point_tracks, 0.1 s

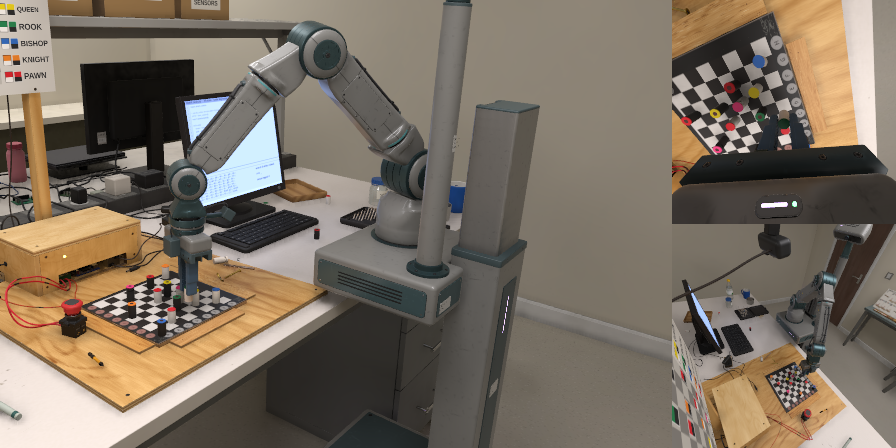R -299 127 1253, -6 95 32, 65 28 -70, 15. Base. Camera 622, 6 -94 -33
0: (186.5, 229.9, 1.214)
1: (183.2, 282.7, 1.265)
2: (191.7, 288.9, 1.240)
base: (0.000, 0.000, 0.000)

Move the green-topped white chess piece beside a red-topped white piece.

0: (186.6, 242.0, 1.222)
1: (185.1, 295.3, 1.268)
2: (190.0, 298.9, 1.253)
